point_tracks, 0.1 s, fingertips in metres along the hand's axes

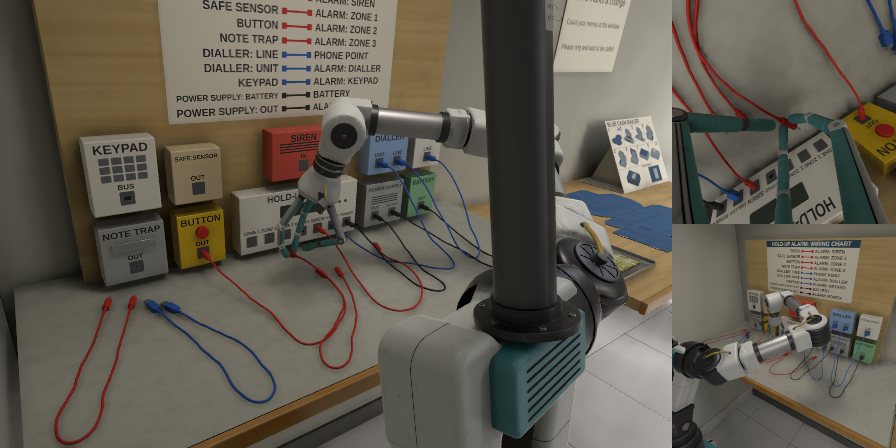R -90 60 967, -36 80 49, -83 -51 22, 16, tips 0 -19 167, 10 8 201, -10 4 200. Base. Camera 495, 5 -92 -39
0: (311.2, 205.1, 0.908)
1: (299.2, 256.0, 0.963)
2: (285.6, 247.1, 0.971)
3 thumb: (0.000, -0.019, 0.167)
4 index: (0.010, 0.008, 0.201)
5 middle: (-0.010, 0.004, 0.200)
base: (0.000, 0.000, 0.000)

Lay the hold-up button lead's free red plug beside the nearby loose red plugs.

0: (329.0, 199.9, 0.940)
1: (315.0, 246.3, 1.002)
2: (308.5, 241.0, 1.009)
4 index: (-0.004, 0.005, 0.197)
5 middle: (0.004, 0.004, 0.196)
